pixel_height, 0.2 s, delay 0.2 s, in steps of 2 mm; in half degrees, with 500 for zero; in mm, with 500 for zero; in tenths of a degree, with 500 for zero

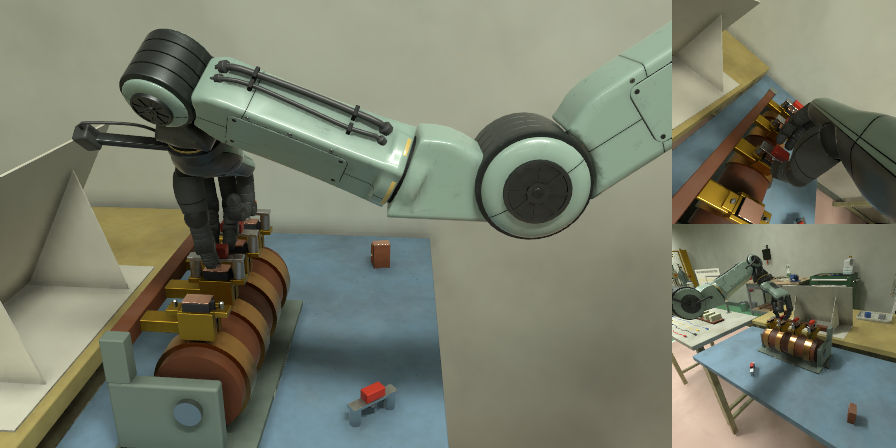R -156 315 693, 3 100 2, 9 -2 100, 31, tips 19 31 149, 31 81 150, 9 81 150, -13 49 78. Base. Camera 1332, 0 38 92, 100 1 0

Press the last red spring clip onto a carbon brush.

R214236514500500500501t500500500i500500500m500500500r500500502 B500500500
